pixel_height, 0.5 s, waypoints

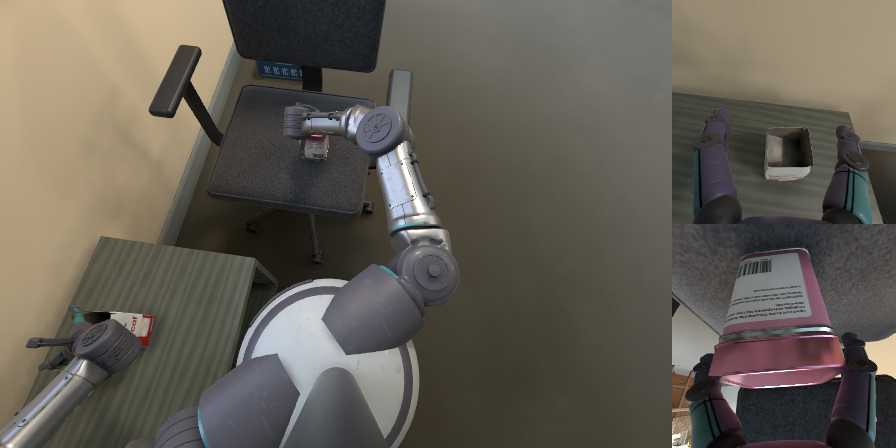R -66 660 530, 9 83 55, -99 0 16, 83, tips 0 -59 90, 8 51 96, -8 50 96. L -494 569 4, -88 47 9, 10 0 100, 83, tips 0 50 96, 8 -49 97, -8 -49 97. Camera 813, 0 93 36, 100 0 0

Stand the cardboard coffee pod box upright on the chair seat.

R308129172500500500500t500499498i500509494m500511493 L060336244
